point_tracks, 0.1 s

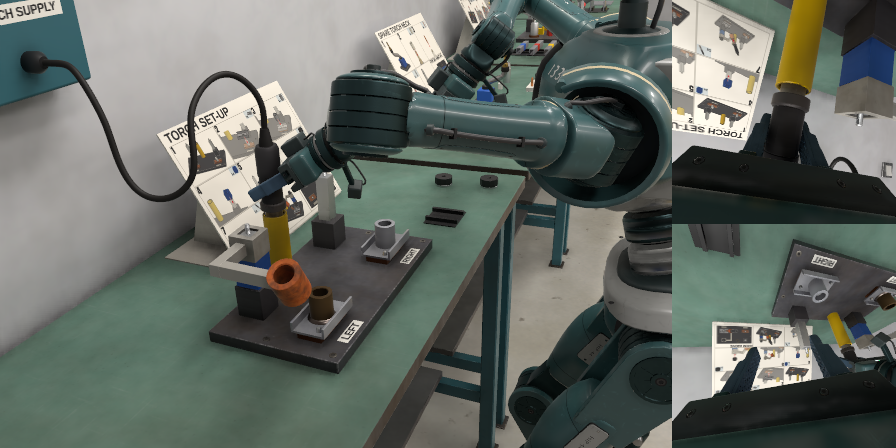R 158 -178 1238, -59 74 34, 1 42 -91, 69. L -123 -60 1090, -80 41 43, -25 43 -87, 37. Base. Camera 1460, -7 -90 -42
0: (459.8, 77.5, 1.198)
1: (415.6, 122.1, 1.279)
2: (421.6, 135.9, 1.198)
10: (318.1, 154.2, 1.038)
11: (255.1, 193.6, 1.065)
12: (266.9, 180.8, 1.114)
base: (0.000, 0.000, 0.000)

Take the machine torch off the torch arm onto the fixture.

0: (460.0, 77.2, 1.198)
1: (415.8, 121.9, 1.279)
2: (421.7, 135.6, 1.198)
10: (318.8, 157.6, 1.040)
11: (260.0, 192.5, 1.084)
12: (264.3, 188.1, 1.101)
